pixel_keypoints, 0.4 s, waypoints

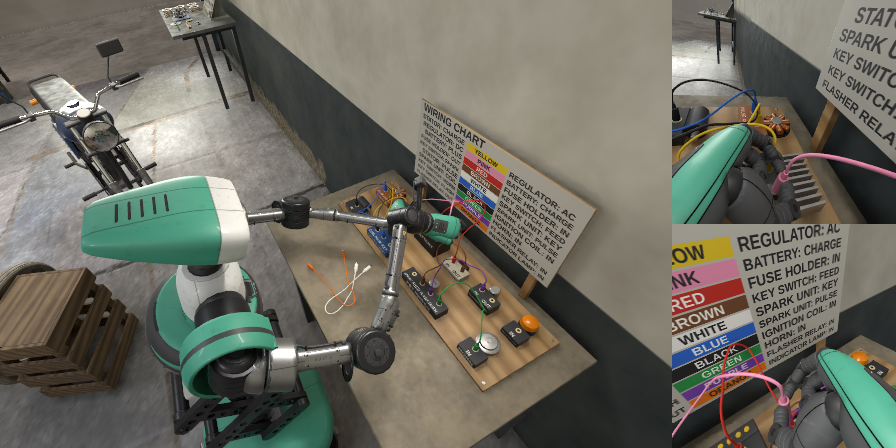R 334 1 1027, 34 4 94, 91 23 -34, 2, tips 19 34 107, 19 56 108, 7 45 62, -10 43 56, -22 42 51. L 289 -45 1288, 71 16 69, 45 65 -61, 2, tips 19 -34 107, 19 -55 107, 6 -46 63, -10 -43 55, -22 -42 50. Base. Camera 984, -8 -69 -72

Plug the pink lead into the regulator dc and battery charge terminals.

R609496499609499498613500501t500518490i505481484m500499501r500499500l501500500 L557473506578483507575481502t499490495i501508495m500501500r499500500l500500500 B500500500
